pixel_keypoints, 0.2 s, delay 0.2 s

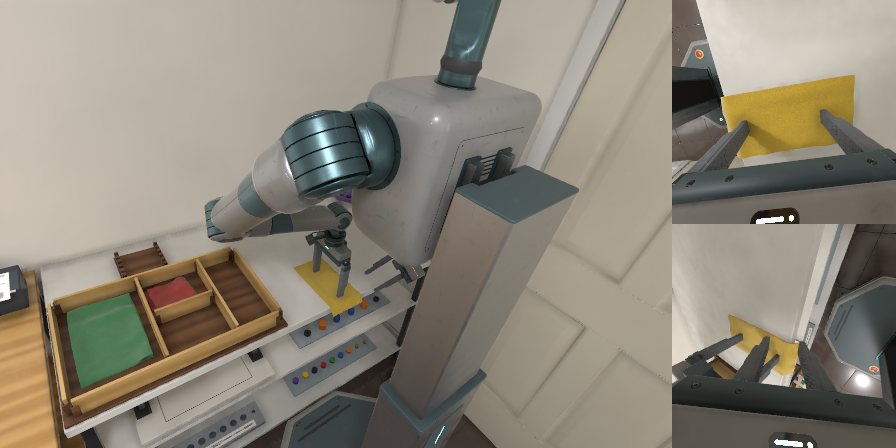R 123 182 1198, -63 51 59, 45 85 -25, 51. L -27 190 1240, -12 82 56, -60 -51 62, 127. Base. Camera 855, 12 -82 -56

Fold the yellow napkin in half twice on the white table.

R565562493532570493543600494 L495542501479565501504604501
